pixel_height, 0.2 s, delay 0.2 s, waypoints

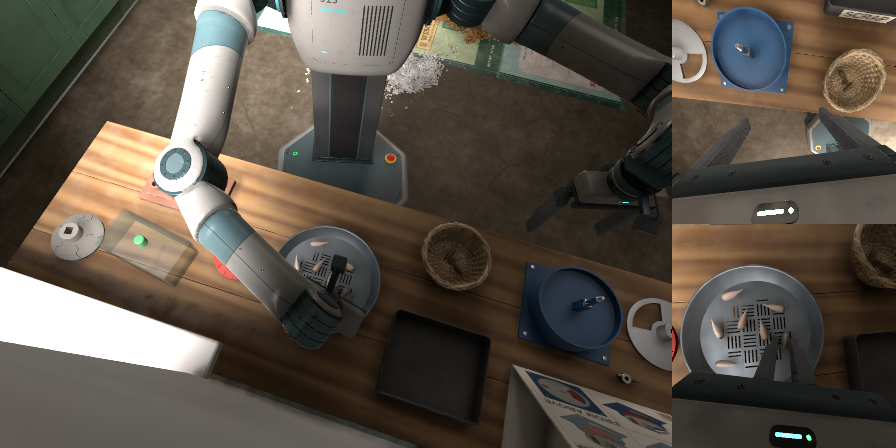R 33 830 198, 21 91 35, 86 0 -51, 21. L 471 692 307, 0 100 0, -100 0 4, 128. Base. Camera 851, 2 91 40, 100 -2 0

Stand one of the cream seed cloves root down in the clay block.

R341295021500499501485 L566225158500500500500 B500501500
